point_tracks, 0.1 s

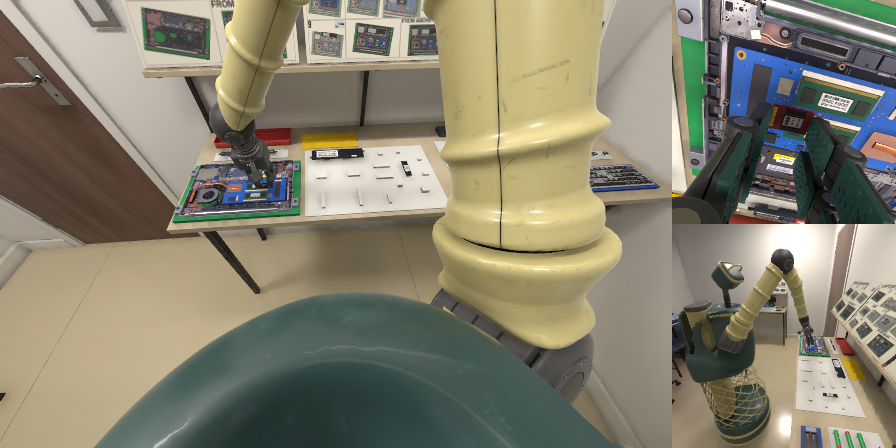R -220 -141 684, -3 30 95, -100 3 -4, 29. Base. Head -27 54. Camera 541, 0 -59 -81
0: (249.9, 153.5, 0.570)
1: (270.9, 176.8, 0.685)
2: (254.7, 177.1, 0.683)
base: (0.000, 0.000, 0.000)
head: (-0.471, 0.938)

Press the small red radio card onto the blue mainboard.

0: (229.4, 158.9, 0.564)
1: (252.3, 180.3, 0.681)
2: (239.2, 180.4, 0.679)
